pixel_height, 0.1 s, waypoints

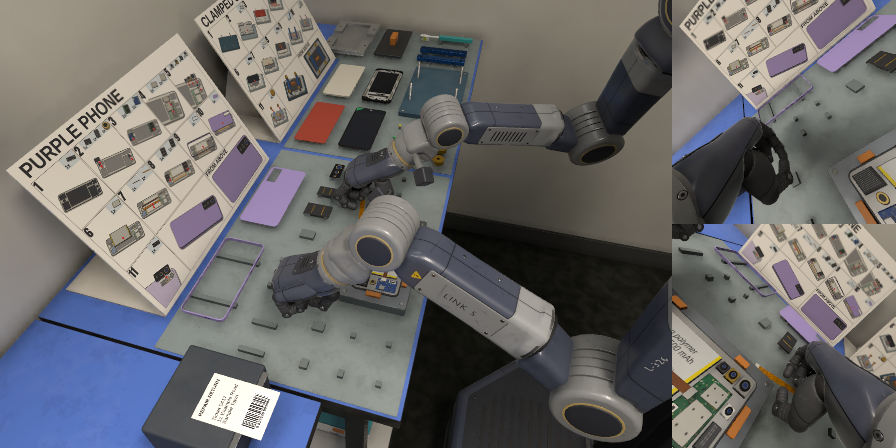R 32 639 676, -10 100 1, -99 -10 11, 6, tips 17 32 106, 18 62 108, 6 43 74, -10 40 66, -22 39 59. L -59 601 428, 0 100 0, 95 0 -31, 0, tips 18 -40 106, 19 -51 107, 7 -44 64, -10 -43 57, -22 -41 52. Base. Camera 636, -2 71 71, 100 3 0

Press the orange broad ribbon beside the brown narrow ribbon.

R360210000500500500501t500500500i500500500m500500499r500500500l500500500 L306305035500500500501t500496498i501503498m500500500r500500500l501502501 B500500500
